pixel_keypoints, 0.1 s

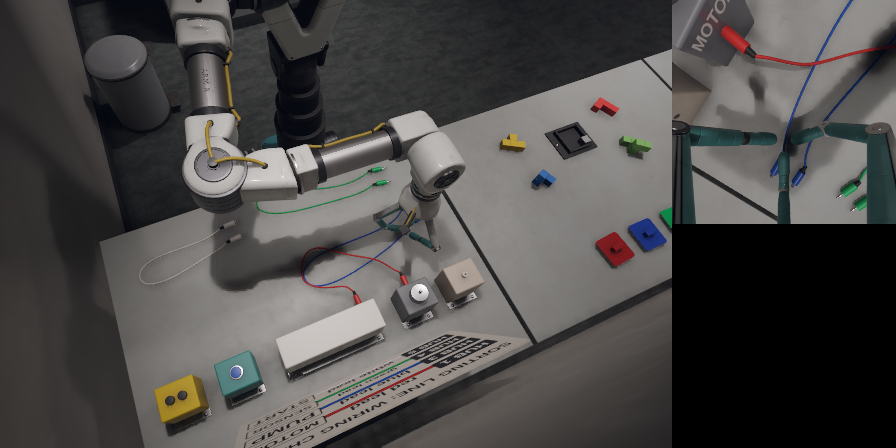R 161 23 997, -4 44 90, -51 -78 36, 21, tips 0 -17 168, 15 9 167, -15 9 168. Base. Camera 910, 5 -43 -90

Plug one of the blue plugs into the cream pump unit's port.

R579474513573518514564502510t500500500i500500500m500500500 B500500500
